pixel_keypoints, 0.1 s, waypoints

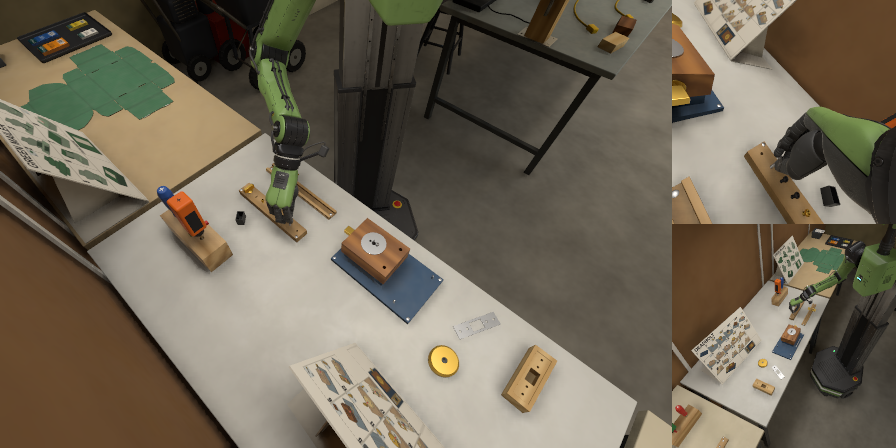R -125 -20 901, -2 59 81, -30 77 -56, 0, tips 15 39 124, 24 55 126, 7 54 126, -10 40 62. Base. Camera 806, 1 -54 -84

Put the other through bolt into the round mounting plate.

R446438491452482490451487495t501505499i499497499m500498499r500500500 B500500501
